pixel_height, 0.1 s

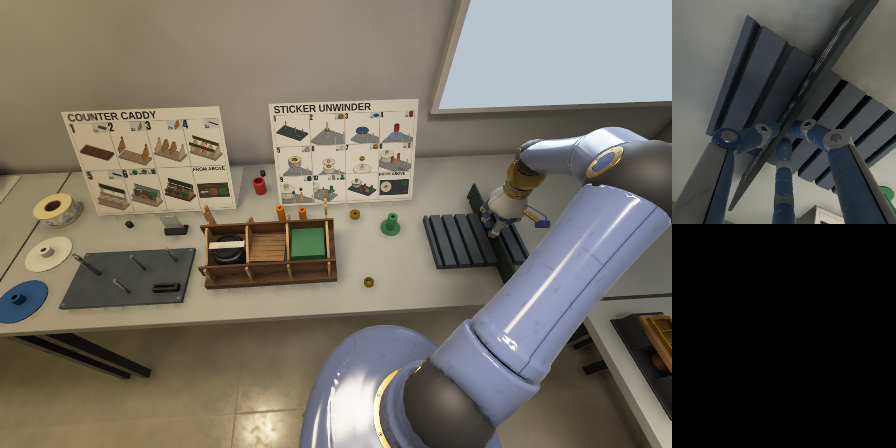R 431 678 497, 6 100 1, -100 6 -6, 12, tips 0 -14 146, 12 7 147, -12 7 147. Base. Camera 743, 0 80 60, 100 0 0

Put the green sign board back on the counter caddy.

R492227065500500500492t500501500i495498500m505498500 B500500500
